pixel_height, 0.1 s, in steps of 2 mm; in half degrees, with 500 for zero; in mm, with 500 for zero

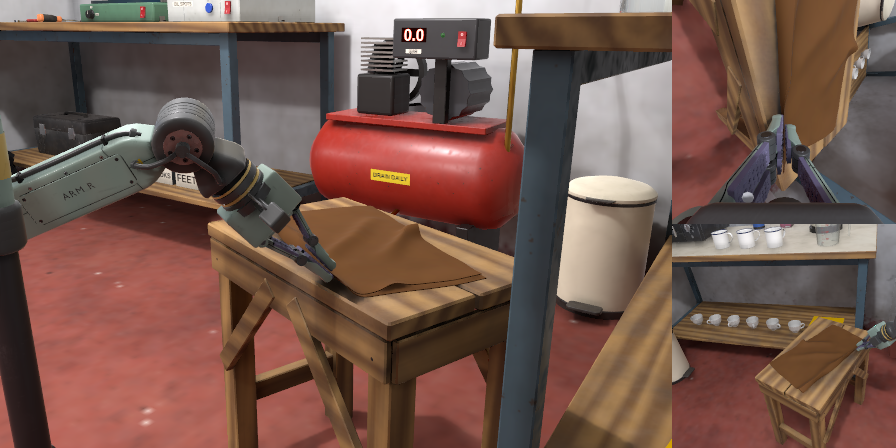R -20 299 791, 62 74 28, 67 -68 29, 2. Camera 808, 0 30 96, 100 0 0

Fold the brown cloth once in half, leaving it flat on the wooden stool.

R316266252507501483498
